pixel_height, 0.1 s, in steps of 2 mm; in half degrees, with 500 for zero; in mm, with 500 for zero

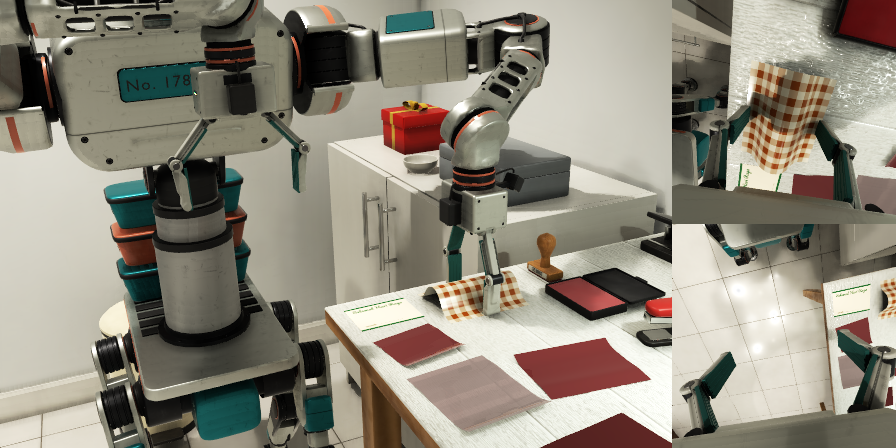R -139 283 889, 0 100 0, 93 0 36, 144. L 192 490 995, 0 100 0, 36 0 -93, 99. Camera 1254, -2 34 94, 100 5 0

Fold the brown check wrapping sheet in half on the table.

R244198486500500500501 L471292380500500499490
